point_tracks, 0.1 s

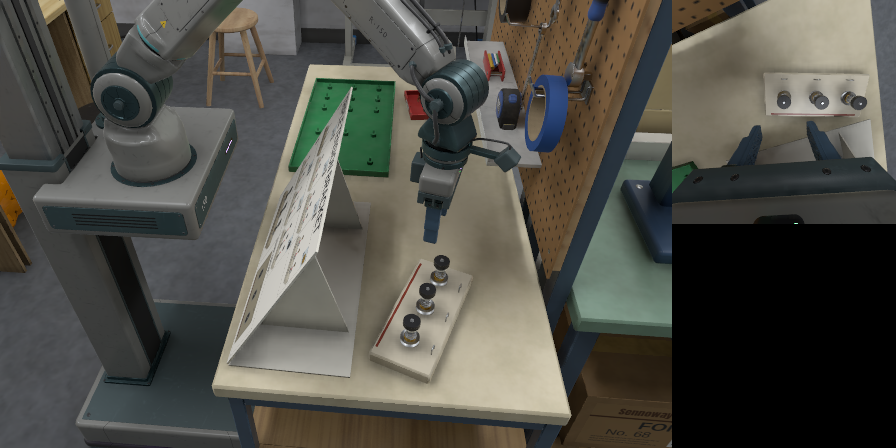R 158 -5 861, 1 75 66, -36 62 -70, 60. Base. Camera 1546, -1 -75 -66
0: (443.9, 157.2, 0.781)
1: (440.4, 205.1, 0.888)
2: (429.0, 236.2, 0.833)
base: (0.000, 0.000, 0.000)

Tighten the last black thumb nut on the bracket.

0: (439.9, 145.6, 0.772)
1: (436.6, 195.4, 0.879)
2: (424.7, 226.3, 0.823)
